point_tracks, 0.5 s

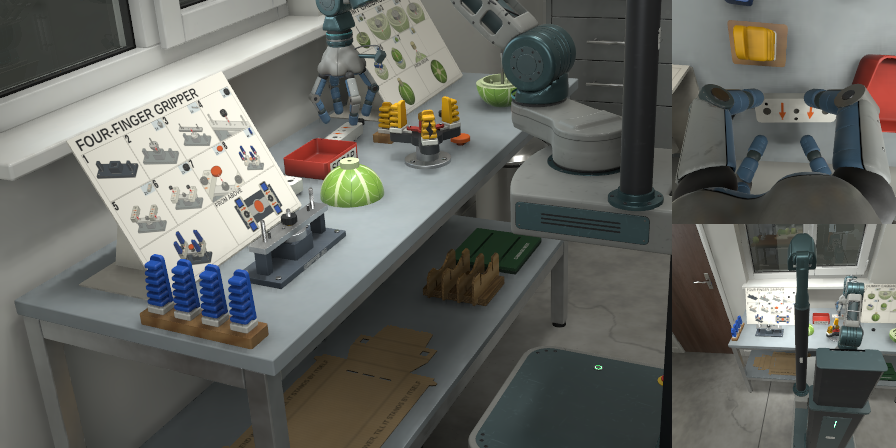R 23 -255 2195, 8 91 40, -94 20 -27, 76, tips 0 -47 158, 47 0 158, 0 48 157, -48 0 157. Base. Camera 706, -9 -91 -40
0: (340.6, 60.4, 2.147)
1: (364.3, 108.1, 2.208)
2: (325.1, 115.4, 2.181)
3: (0.000, -0.047, 0.158)
4: (0.047, 0.000, 0.158)
5: (0.000, 0.048, 0.157)
6: (-0.048, 0.000, 0.157)
base: (0.000, 0.000, 0.000)

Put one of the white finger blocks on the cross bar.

0: (342.0, 75.6, 2.160)
1: (365.5, 122.6, 2.221)
2: (326.7, 129.9, 2.195)
4: (0.048, 0.000, 0.157)
